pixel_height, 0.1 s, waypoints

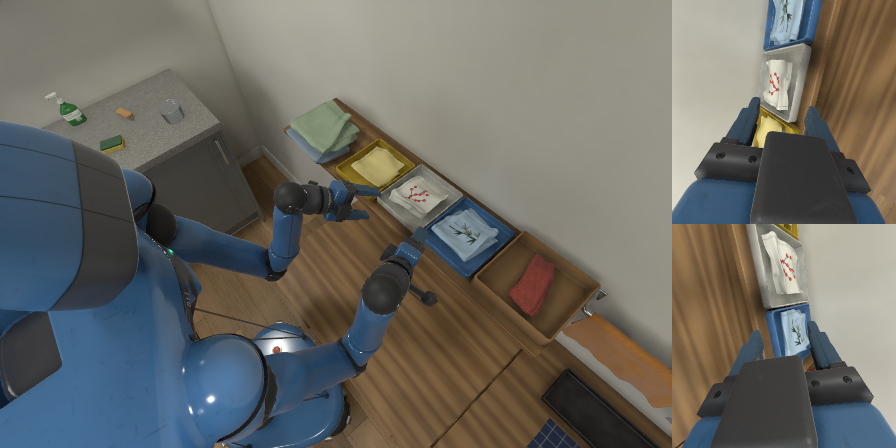R 128 713 388, 42 51 75, 42 -84 34, 65. L 26 712 514, 83 51 24, -42 84 -34, 65. Base. Camera 1138, -7 84 54, 100 9 0

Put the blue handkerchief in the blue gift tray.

R404235425499500501500 L358195426499501503500 B500500500
